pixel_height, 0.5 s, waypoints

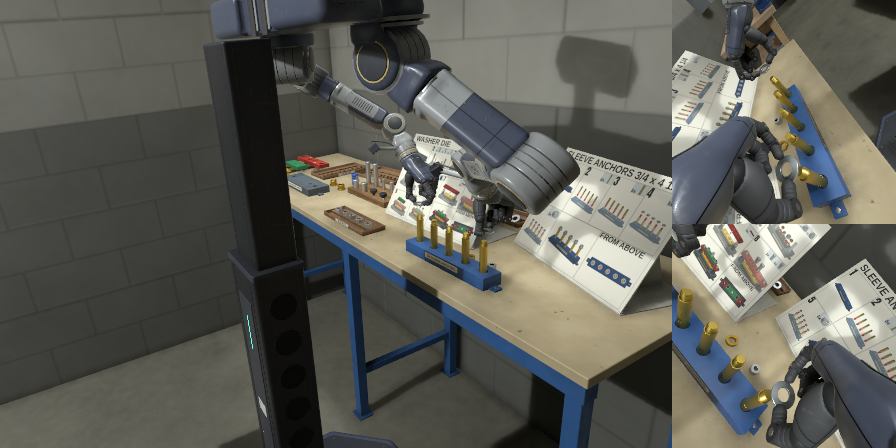R 323 457 1064, 0 100 1, 66 -1 75, 16, tips 17 24 107, 17 67 107, 7 45 64, -10 42 57, -22 41 52. L 202 453 1292, 1 100 0, -57 1 82, 15, tips 18 -25 107, 18 -67 108, 6 -43 67, -10 -41 60, -21 -40 55. Base. Camera 595, -3 35 93, 100 8 0

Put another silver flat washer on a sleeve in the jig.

R484239119500500500485t500503498i501495498m500500500r500499500l500500500 L420211123501501500496t500498499i501503499m500500500r500500500l500500500 B500500500
